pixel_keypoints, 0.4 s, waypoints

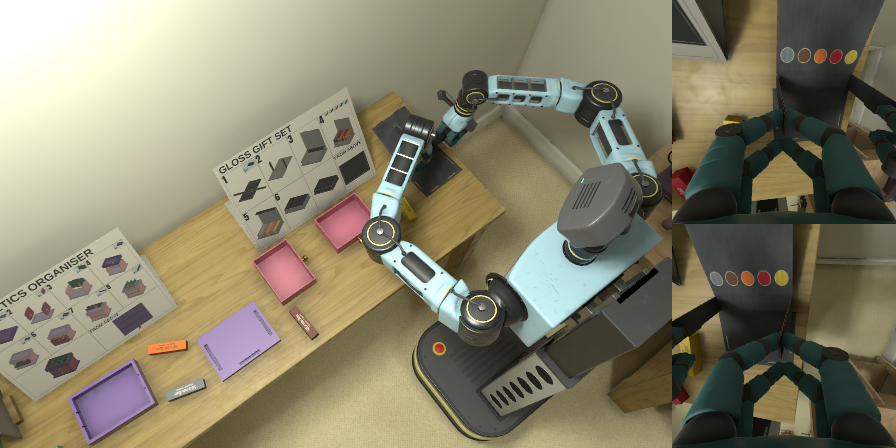R 326 -250 1665, -14 45 88, 76 -53 39, 0, tips 19 -7 130, 19 3 129, -19 5 130, -19 -5 130. L 223 -174 1631, 9 27 96, 76 -64 10, 0, tips 19 4 130, 19 -6 129, -19 -6 130, -19 4 130. Base. Camera 1515, -2 -41 -91

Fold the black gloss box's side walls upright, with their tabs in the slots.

R633355508618397506623392506t500519489i500472481m500472480r500527480 L588408508590427507583437507t500482488i500526483m500529480r500471478 B500500500
